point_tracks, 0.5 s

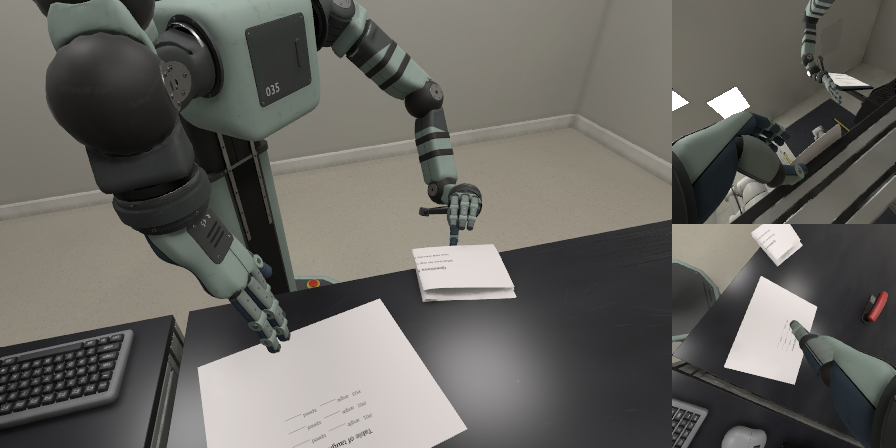R -134 72 370, -49 65 58, 87 45 22, 24, tips 47 87 62, 22 118 84, 3 129 85, -14 122 82. L 212 18 685, -28 77 -57, 15 63 77, 40, tips 13 -15 104, 17 -67 105, 3 -68 105, -10 -66 102. Camera 1258, -9 -79 -60
0: (237.6, 215.3, 0.300)
1: (173.6, 288.8, 0.365)
2: (216.5, 307.2, 0.374)
3: (0.047, 0.087, 0.062)
4: (0.022, 0.118, 0.084)
5: (0.003, 0.129, 0.085)
6: (-0.014, 0.122, 0.082)
10: (460.3, 184.9, 0.754)
11: (452.5, 242.7, 0.708)
12: (455.5, 222.3, 0.662)
13: (0.013, -0.015, 0.104)
14: (0.017, -0.067, 0.105)
15: (0.003, -0.068, 0.105)
16: (-0.010, -0.066, 0.102)

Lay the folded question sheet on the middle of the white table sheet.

0: (237.2, 215.9, 0.299)
1: (173.2, 289.2, 0.365)
2: (216.2, 307.7, 0.374)
3: (0.048, 0.087, 0.063)
4: (0.023, 0.120, 0.082)
10: (458.2, 198.5, 0.744)
11: (451.2, 254.4, 0.686)
12: (454.0, 236.3, 0.651)
13: (0.012, -0.017, 0.104)
14: (0.017, -0.062, 0.105)
15: (0.003, -0.062, 0.105)
16: (-0.010, -0.063, 0.102)
